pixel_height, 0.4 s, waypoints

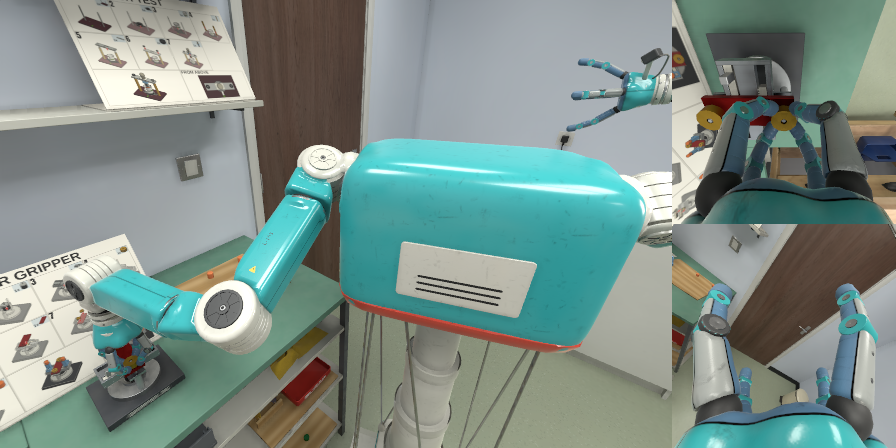R 574 48 781, -79 14 59, 61 8 79, 126, tips 0 -73 123, 72 0 123, 0 72 123, -72 0 123. L -430 552 446, 0 100 0, 99 0 10, 21, tips 0 17 123, 17 0 122, 0 -17 123, -17 0 123. Base. Camera 668, 0 45 89, 100 -1 0

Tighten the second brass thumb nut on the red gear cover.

R577095620500500500500 L130360117500497500506t500503500i503500500m500497501r497500500 B500500500
